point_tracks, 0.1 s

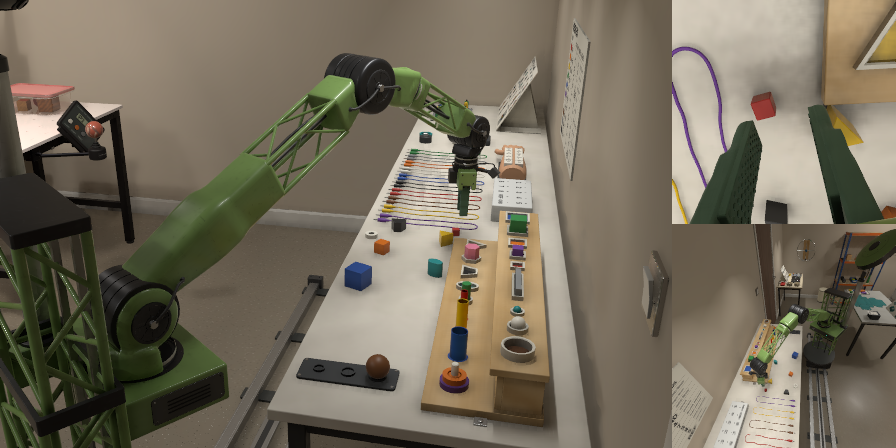R 359 -32 2021, 0 92 38, -3 38 -92, 35. Base. Camera 826, 0 -92 -38
0: (464.1, 171.6, 1.975)
1: (459.9, 208.3, 2.046)
2: (462.5, 215.4, 1.995)
base: (0.000, 0.000, 0.000)

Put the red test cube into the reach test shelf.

0: (458.7, 178.8, 2.004)
1: (454.6, 214.7, 2.075)
2: (457.4, 221.9, 2.024)
